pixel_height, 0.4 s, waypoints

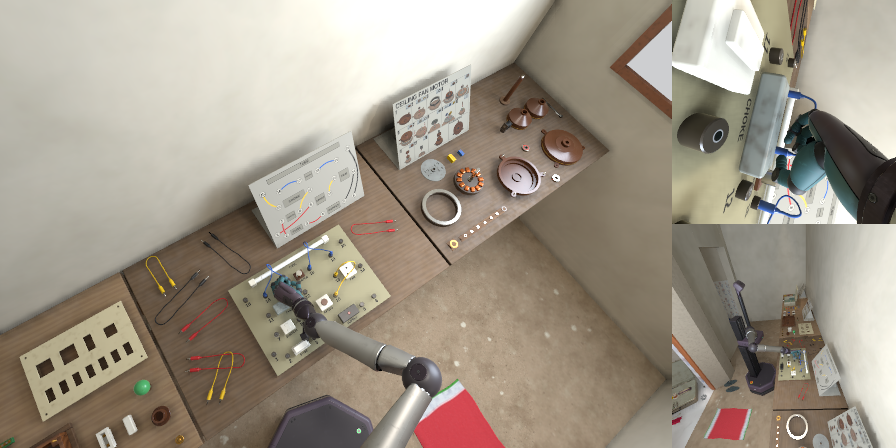R -54 1276 335, 8 56 83, -99 -3 11, 9, tips 18 29 107, 17 65 108, 6 43 73, -10 40 65, -22 40 58. Base. Camera 1323, 8 91 40, 100 -9 0

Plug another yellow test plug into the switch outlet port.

R285282094500500500499t500501499i500499500m500501501r500500501l500500502 B500500500
